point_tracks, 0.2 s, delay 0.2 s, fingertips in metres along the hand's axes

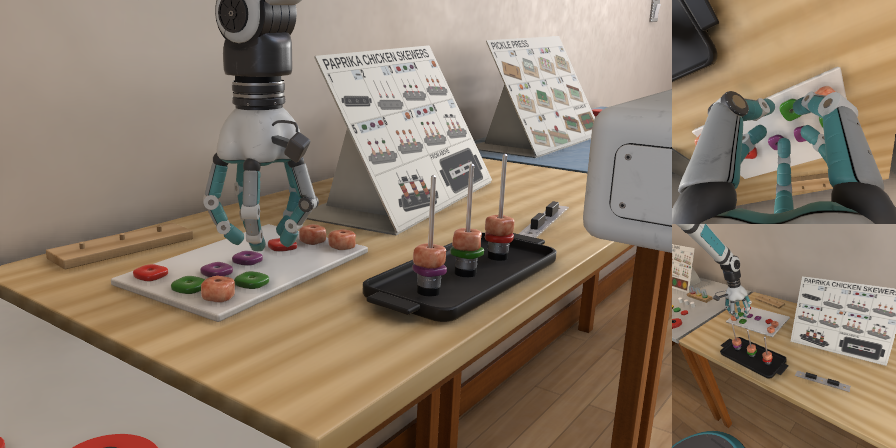R -87 9 861, 0 96 28, -91 -12 40, 46, tips 0 -31 147, 30 -10 146, 18 25 146, -18 25 146, -30 -10 147. Base. Camera 334, 0 -96 -29
0: (259.1, 130.6, 0.827)
1: (286.8, 233.5, 0.848)
2: (238.8, 226.9, 0.875)
3 thumb: (0.000, -0.031, 0.147)
4 index: (0.030, -0.010, 0.146)
5 middle: (0.018, 0.025, 0.146)
6 ring: (-0.018, 0.025, 0.146)
7 little: (-0.030, -0.010, 0.147)
base: (0.000, 0.000, 0.000)

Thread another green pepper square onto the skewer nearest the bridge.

0: (246.4, 140.1, 0.833)
1: (273.6, 241.9, 0.856)
2: (225.6, 235.0, 0.880)
